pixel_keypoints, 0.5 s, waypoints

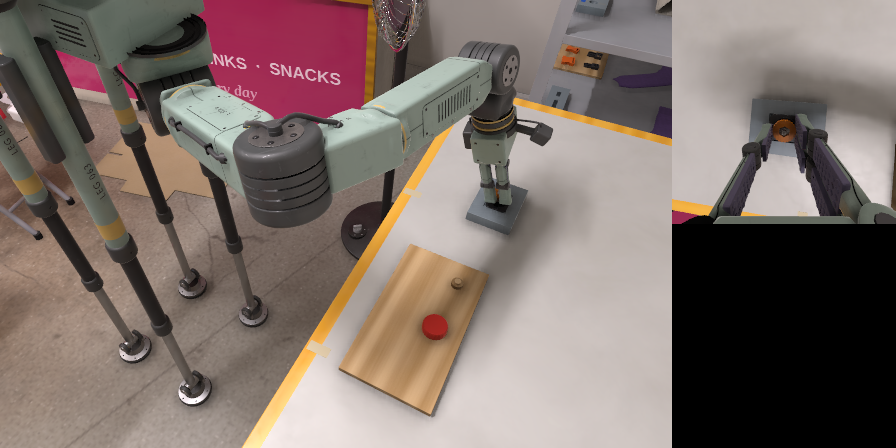R 292 -66 871, 31 64 70, -42 76 -50, 28. Base. Camera 664, -1 -67 -74

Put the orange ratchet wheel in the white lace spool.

R677364495669433500663456501
